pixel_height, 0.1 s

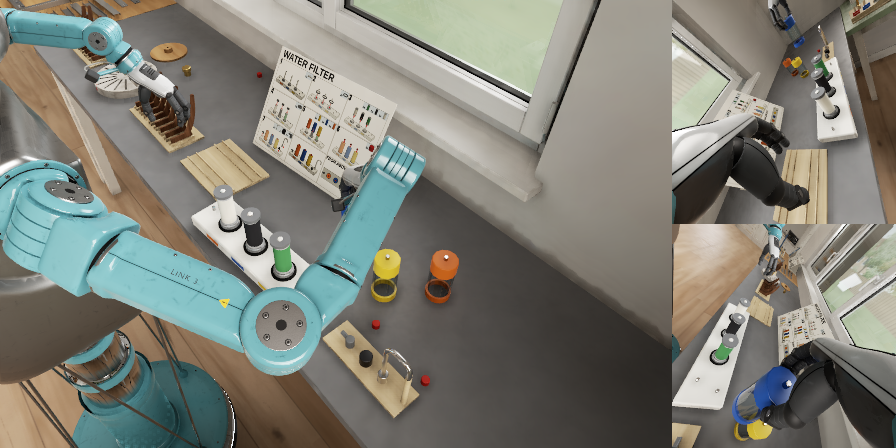R 39 651 632, 1 100 0, -29 1 96, 50, tips 15 13 125, 24 78 125, 6 78 125. L -419 714 1026, 0 100 0, -98 0 18, 62, tips 15 -8 125, 24 -85 126, 6 -85 126. Base. Camera 948, 0 73 68, 100 0 0

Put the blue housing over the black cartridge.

R335205296500482501485t502528495i498486498m499486496 Lt500500500i500499500m500500500 B500500500
